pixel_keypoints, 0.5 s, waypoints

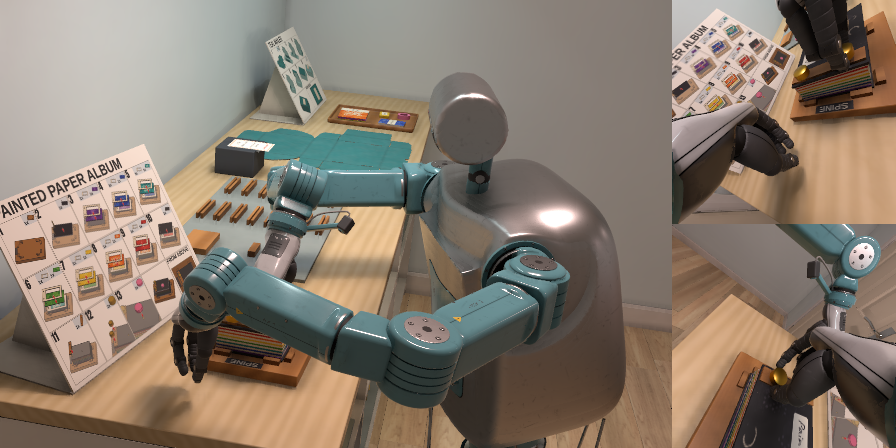R -102 151 1350, -8 93 36, -42 29 -86, 15, tips 10 26 124, 21 67 125, 7 45 70. L -212 217 1267, -9 93 36, 50 35 -79, 10, tips 15 -34 125, 21 -59 125, 4 -59 125. Base. Camera 717, 9 -93 -35

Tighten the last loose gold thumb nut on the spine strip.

R440535500439635495432643505t499519499i503481497m500500500 L361607500363723499354706501t500502499i500499500m501499500 B500500500
